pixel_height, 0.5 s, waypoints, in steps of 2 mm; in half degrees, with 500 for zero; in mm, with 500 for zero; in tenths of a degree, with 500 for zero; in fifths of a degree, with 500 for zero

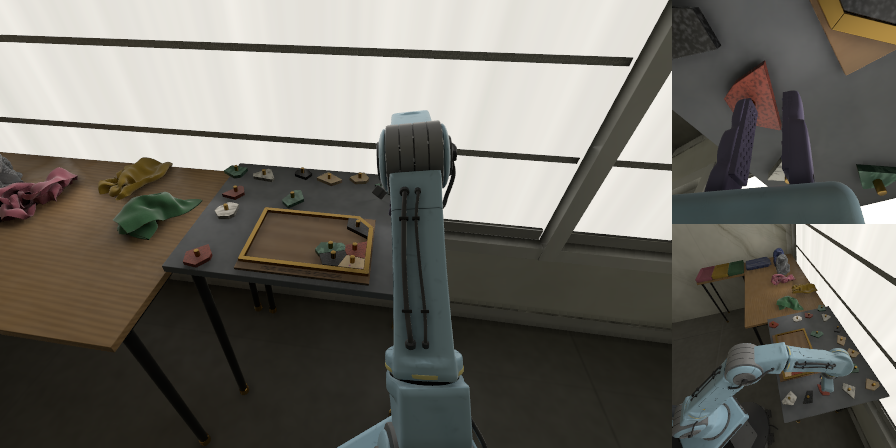R 156 540 696, -9 98 -15, -87 0 50, 21. Base. Head -27 40. Camera 1446, 0 64 77, 100 0 0

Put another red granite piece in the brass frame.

R407214448517498490500
